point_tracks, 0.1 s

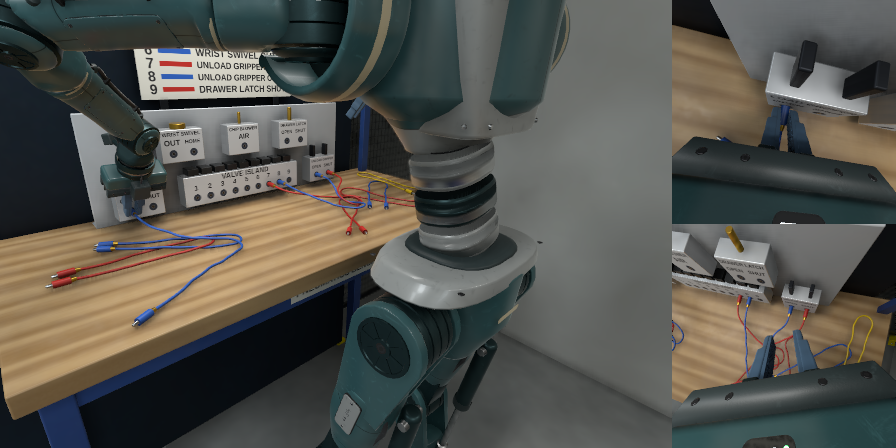R 48 -310 1057, -55 67 50, 37 -34 87, 26. L -446 -33 831, -39 63 67, 73 -22 64, 11. Base. Camera 345, 3 -93 -38
0: (378.4, 75.0, 0.997)
1: (349.5, 112.9, 1.037)
2: (355.0, 111.5, 1.077)
10: (134.1, 168.3, 0.751)
11: (139.4, 206.7, 0.841)
12: (124.2, 209.4, 0.821)
base: (0.000, 0.000, 0.000)

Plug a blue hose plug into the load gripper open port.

0: (378.4, 75.0, 0.997)
1: (349.6, 112.9, 1.037)
2: (355.0, 111.5, 1.077)
10: (134.0, 167.8, 0.750)
11: (142.9, 205.6, 0.845)
12: (120.3, 209.7, 0.816)
